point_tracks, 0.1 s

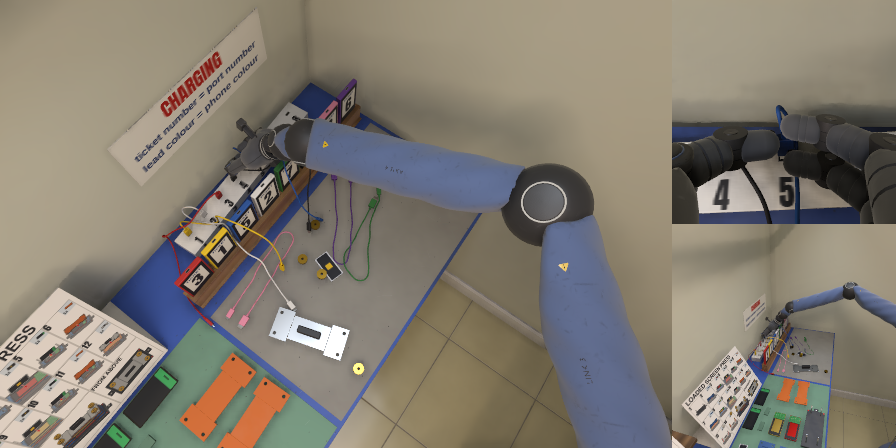R -241 -180 1131, -53 -4 85, 62 -71 35, 2, tips 0 -15 159, 15 7 162, -15 11 159. Base. Camera 1880, 1 -35 -94
0: (259.5, 148.6, 1.030)
1: (238.6, 156.0, 1.127)
2: (244.4, 150.5, 1.135)
3: (0.000, -0.015, 0.159)
4: (0.015, 0.007, 0.162)
5: (-0.015, 0.011, 0.159)
base: (0.000, 0.000, 0.000)

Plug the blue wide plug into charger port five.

0: (259.5, 149.1, 1.032)
1: (238.9, 156.2, 1.130)
2: (244.2, 151.1, 1.137)
3: (0.000, -0.011, 0.157)
4: (0.015, 0.002, 0.158)
